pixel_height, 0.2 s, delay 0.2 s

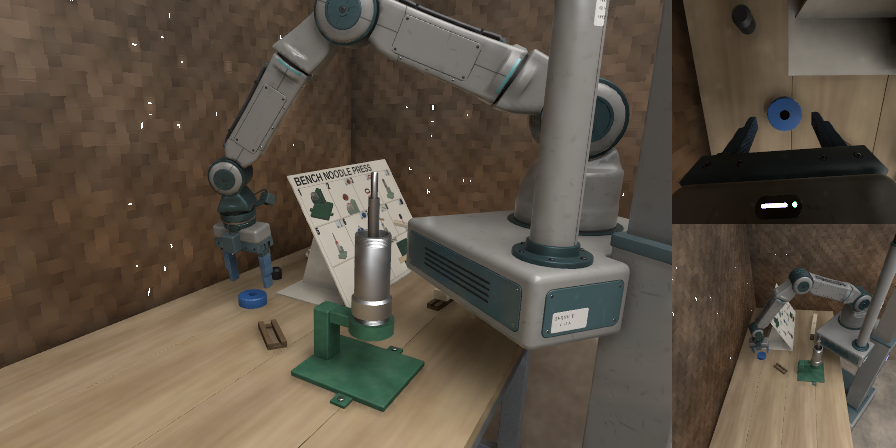R -176 333 886, 10 98 15, 87 -1 -49, 77. Base. Camera 390, 0 24 97, 100 0 0

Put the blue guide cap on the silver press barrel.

R250285040500500500500 B500500500
